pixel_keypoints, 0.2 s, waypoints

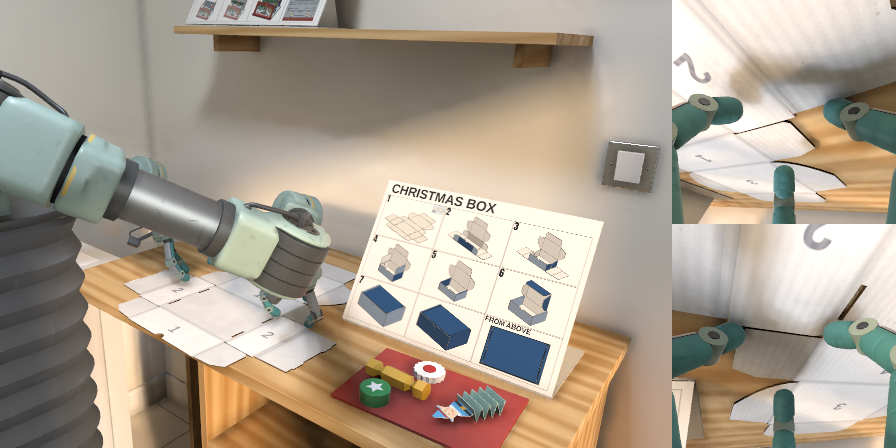R -77 172 1143, -3 79 61, -59 -51 63, 65, tips 0 -40 143, 35 20 144, -36 21 144. L -330 103 1324, 39 88 25, -66 8 74, 66, tips 0 40 143, 36 -21 144, -36 -20 143. Base. Camera 540, 3 -95 -31

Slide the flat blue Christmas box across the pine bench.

R460563500472652498448609501t500495502i500500500m500500500 L334499501348567502367566498t500504501i500500499m500500500 B500500500
